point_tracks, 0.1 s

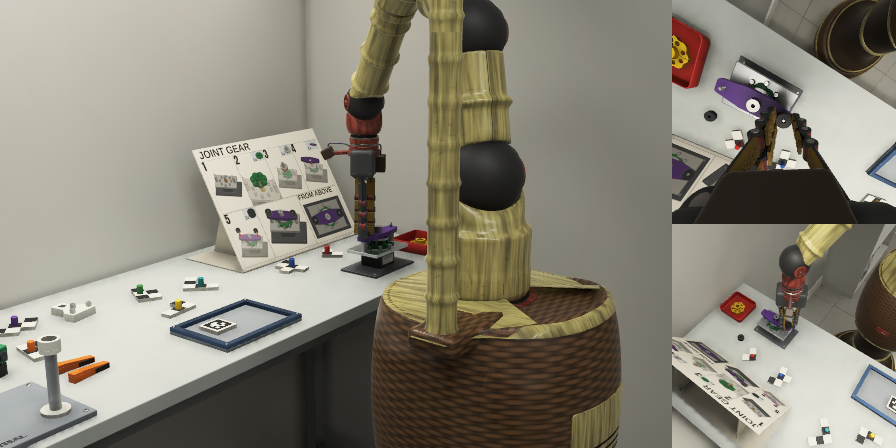R 61 8 1956, 0 97 25, -12 25 -96, 23. Camera 599, -1 -97 -25
0: (362.9, 173.2, 1.926)
1: (363.6, 224.1, 1.977)
2: (361.8, 229.1, 1.936)

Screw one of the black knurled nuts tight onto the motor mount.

0: (363.2, 173.0, 1.927)
1: (369.7, 224.0, 1.978)
2: (356.2, 229.0, 1.936)
